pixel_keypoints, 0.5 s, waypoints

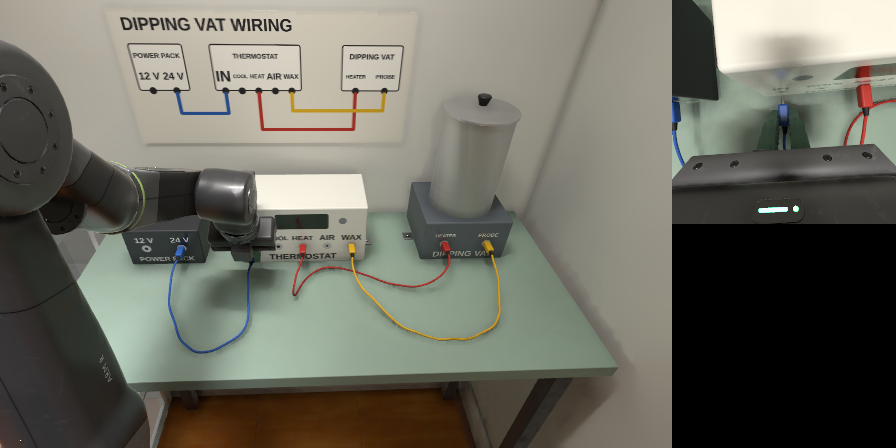R -166 62 799, -4 46 89, 100 -1 5, 12. Camera 593, 2 -79 -61

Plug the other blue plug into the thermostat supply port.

R405502504410544504420543503
